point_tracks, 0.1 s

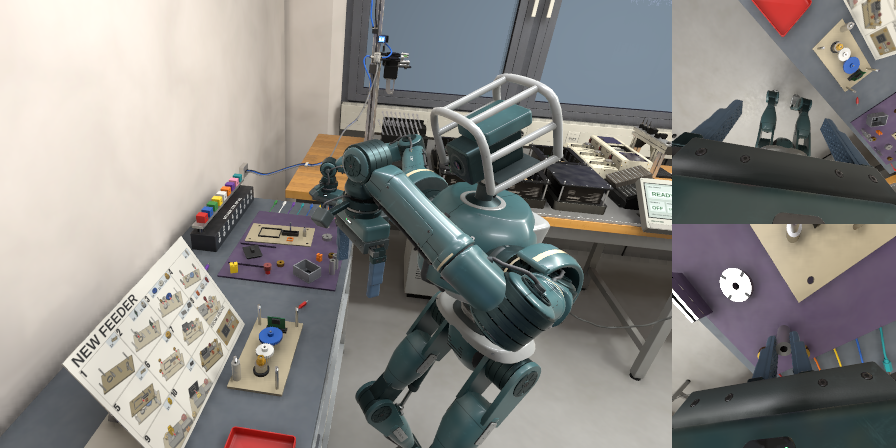R -34 -23 1644, -5 87 49, -90 -26 36, 18. L 38 84 770, -5 87 48, -41 -46 79, 110. Base. Camera 824, 5 -87 -48
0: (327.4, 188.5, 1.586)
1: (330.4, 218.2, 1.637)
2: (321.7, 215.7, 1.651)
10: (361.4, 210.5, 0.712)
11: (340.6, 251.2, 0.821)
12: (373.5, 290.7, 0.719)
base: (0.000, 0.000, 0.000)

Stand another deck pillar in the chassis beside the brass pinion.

0: (327.5, 187.3, 1.583)
1: (328.4, 216.5, 1.638)
2: (323.8, 215.2, 1.645)
